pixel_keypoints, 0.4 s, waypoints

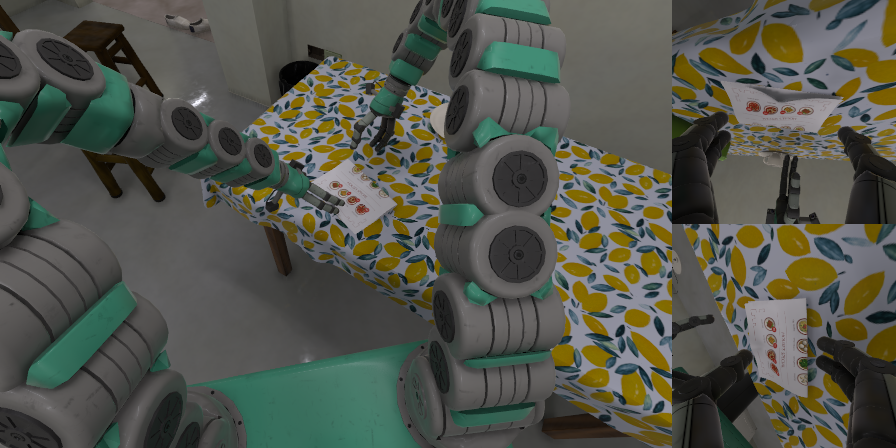R 78 -210 884, -41 72 56, 70 -16 70, 70, tips 0 -44 145, 12 44 147, -12 44 147. L -42 -83 820, 52 12 85, -64 -60 47, 120, tips 0 69 146, 12 -68 147, -12 -68 147. Camera 731, 0 -55 -84

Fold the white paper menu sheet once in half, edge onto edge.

R573285441539354457560353449t500499500i500500500m500500500 L420414396439419414473469413t500500500i500500500m500500500
